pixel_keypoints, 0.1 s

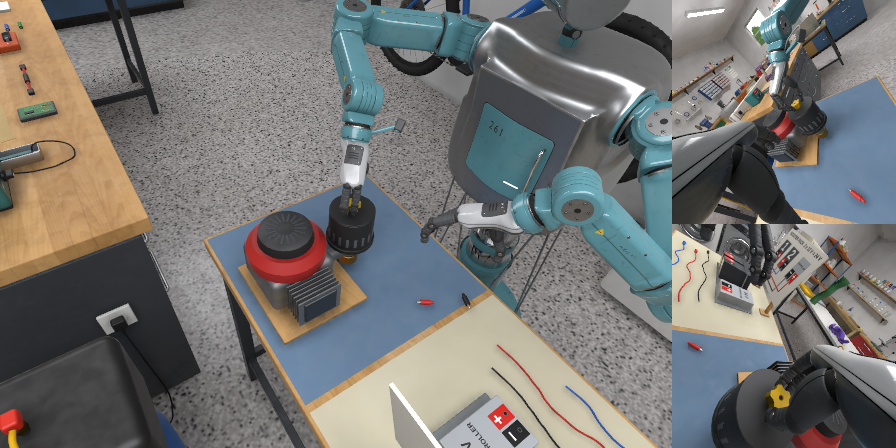R 37 -46 930, -4 68 73, -23 71 -67, 26, tips 15 25 125, 21 66 126, 3 66 125. L 233 43 791, -14 66 74, 94 33 -12, 96, tips 15 21 118, 21 -115 119, 4 -116 120. Base. Camera 846, 4 -69 -72

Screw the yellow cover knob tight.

R520402501520462493512473507t503517496i499487497m500494498 L649466500654548500594517500t500499500i500500499m500500500 B500500500
